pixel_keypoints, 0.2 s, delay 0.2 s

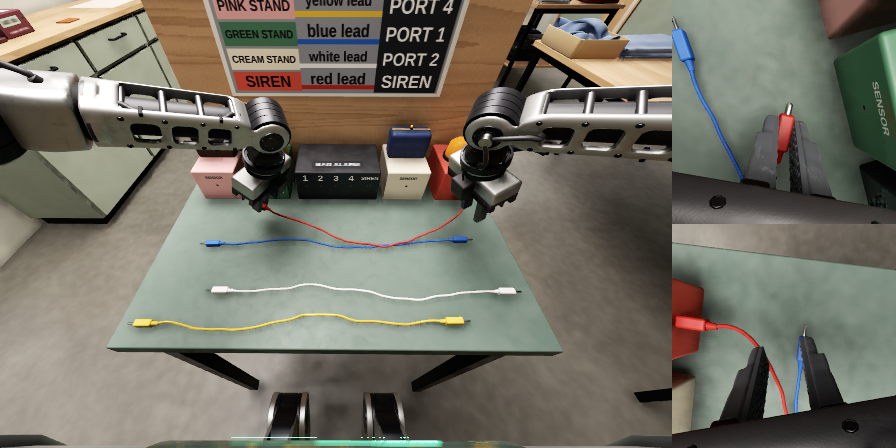R 274 -29 490, 32 52 80, 34 72 -60, 28. L -165 -45 536, -30 48 83, 48 -68 56, 11. Base. Head 0 50. Camera 444, 0 -64 -77

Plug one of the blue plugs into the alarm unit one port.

R641421509628472500640498497 L427413500426463494421472506 B500500500
